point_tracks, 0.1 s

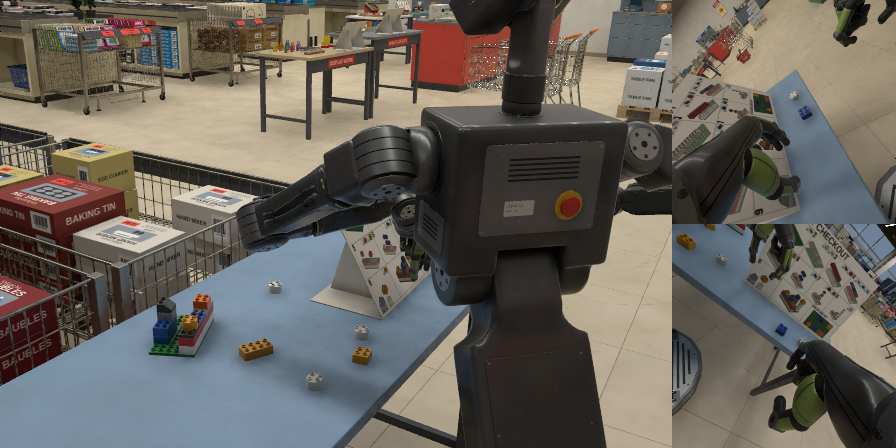R 482 118 1563, -2 94 35, -86 -20 48, 26, tips 16 18 106, 16 76 108, 6 43 74, -10 40 67, -21 39 60. L 187 103 1535, -2 94 35, -41 31 -86, 47, tips 15 -16 125, 24 -78 125, 7 -78 125, -10 -40 66, -22 -39 59. Base. Camera 748, 2 -94 -35
0: (551.9, 225.4, 1.521)
1: (555.2, 276.7, 1.552)
2: (535.0, 272.0, 1.574)
3: (0.016, 0.018, 0.106)
4: (0.016, 0.076, 0.108)
5: (0.006, 0.043, 0.074)
6: (-0.010, 0.040, 0.067)
7: (-0.021, 0.039, 0.060)
10: (421.4, 218.8, 1.494)
11: (413.2, 274.4, 1.506)
12: (422.2, 263.5, 1.564)
13: (0.015, -0.016, 0.125)
14: (0.024, -0.078, 0.125)
15: (0.007, -0.078, 0.125)
16: (-0.010, -0.040, 0.066)
17: (-0.022, -0.039, 0.059)
base: (0.000, 0.000, 0.000)

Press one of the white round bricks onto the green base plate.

0: (551.9, 225.3, 1.522)
1: (555.3, 276.7, 1.552)
2: (534.9, 272.0, 1.574)
3: (0.017, 0.018, 0.106)
6: (-0.010, 0.040, 0.066)
7: (-0.022, 0.039, 0.059)
10: (437.3, 215.0, 1.542)
11: (428.8, 268.8, 1.556)
12: (438.1, 258.5, 1.612)
15: (0.007, -0.079, 0.125)
16: (-0.010, -0.041, 0.065)
17: (-0.021, -0.039, 0.059)
